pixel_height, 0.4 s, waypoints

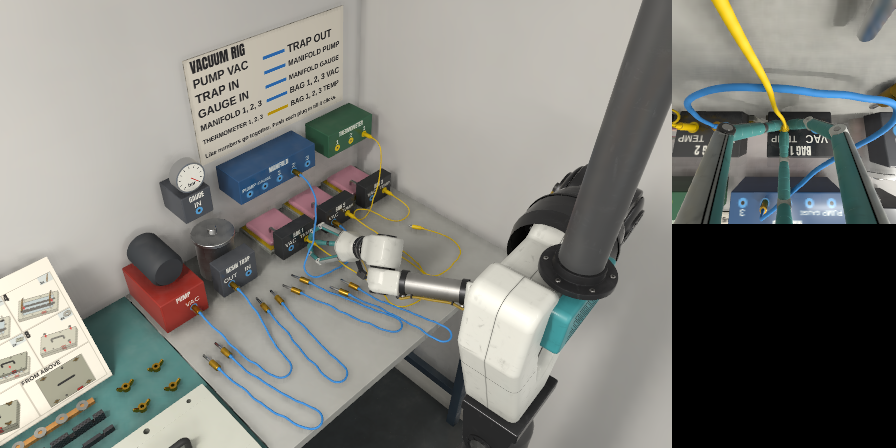R -65 1068 1195, -61 47 63, -79 -44 -44, 7, tips 0 -9 198, 9 6 199, -9 5 198. Base. Camera 1101, 0 64 77, 100 0 0

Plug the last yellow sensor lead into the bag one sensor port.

R310239033500500500520t500522491i469482483m529485486
